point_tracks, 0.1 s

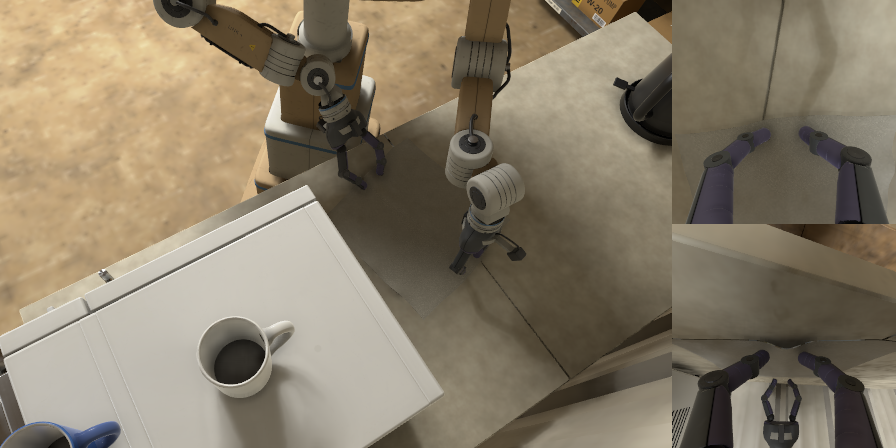R 72 -100 1095, 45 77 45, 71 -62 34, 32, tips 0 -25 146, 0 24 146. L 260 71 1020, 5 53 85, -71 61 -34, 32, tips 0 25 145, 0 -23 146. Camera 1837, 5 -44 -90
0: (343.9, 125.9, 1.040)
1: (360.7, 182.5, 1.086)
2: (378.0, 167.8, 1.104)
3: (0.000, -0.025, 0.146)
4: (0.000, 0.024, 0.146)
10: (480.5, 227.1, 0.919)
11: (460.6, 268.0, 1.011)
12: (477.3, 250.9, 1.029)
13: (0.000, 0.025, 0.145)
14: (0.000, -0.023, 0.146)

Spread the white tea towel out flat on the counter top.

0: (344.0, 127.6, 1.047)
1: (360.4, 184.1, 1.092)
2: (378.3, 168.8, 1.110)
3: (0.000, -0.026, 0.146)
4: (0.000, 0.026, 0.147)
10: (477.8, 228.9, 0.926)
11: (458.8, 268.8, 1.019)
12: (474.3, 252.8, 1.036)
13: (0.000, 0.025, 0.146)
14: (0.000, -0.025, 0.147)
